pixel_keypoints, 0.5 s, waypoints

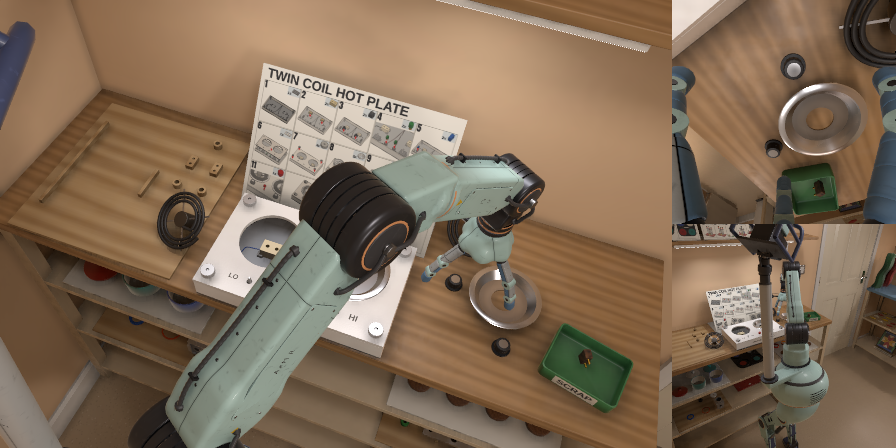R 255 89 1107, -5 59 80, 98 -11 14, 142, tips 0 -89 143, 77 45 143, -77 45 143. Base. Camera 1030, 5 -60 -80

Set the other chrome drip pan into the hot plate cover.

R698539521638599520718583518t500501500i499500500m501500500 B500500500
